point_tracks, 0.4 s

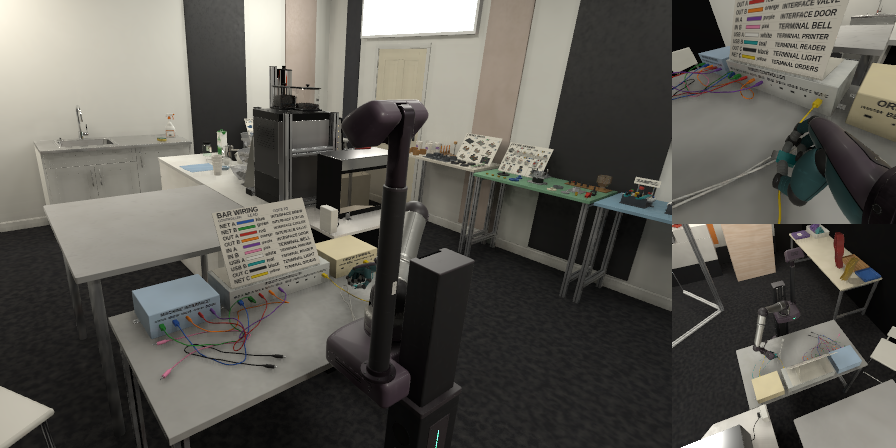R 77 267 1746, -36 90 -25, -85 -21 48, 4, tips 18 33 106, 19 60 109, 6 45 62, -10 43 56, -22 42 51. Base. Camera 901, 4 -94 -34
0: (363.8, 260.9, 1.776)
1: (356.3, 288.4, 1.740)
2: (351.2, 286.8, 1.752)
3: (0.018, 0.033, 0.106)
4: (0.019, 0.060, 0.109)
5: (0.006, 0.045, 0.062)
6: (-0.010, 0.043, 0.056)
7: (-0.022, 0.042, 0.051)
base: (0.000, 0.000, 0.000)

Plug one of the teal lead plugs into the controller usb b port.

0: (356.1, 259.4, 1.754)
1: (339.4, 283.3, 1.739)
2: (337.1, 281.2, 1.756)
3: (0.019, 0.046, 0.100)
4: (0.021, 0.046, 0.101)
6: (-0.011, 0.042, 0.056)
base: (0.000, 0.000, 0.001)
